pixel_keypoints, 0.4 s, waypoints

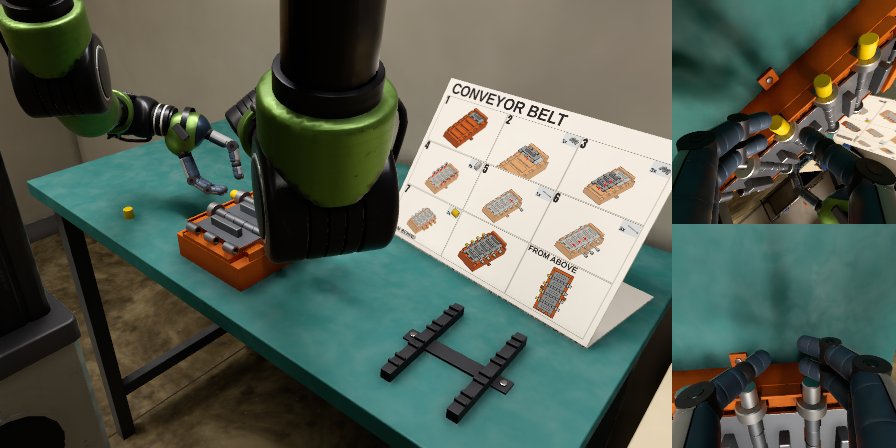R -51 27 899, 0 87 50, -66 37 -65, 24, tips 0 -21 146, 12 20 146, -12 20 146. L -205 -83 1056, 64 76 10, 77 -64 -10, 26, tips 0 22 145, 12 -19 146, -12 -22 146. Base. Camera 1379, 0 -87 -50

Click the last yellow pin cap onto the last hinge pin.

R457420506471512507450529503t500500500i500501500m500500500 L318347446355426505330434505t500500500i500499500m500501500 B500500500
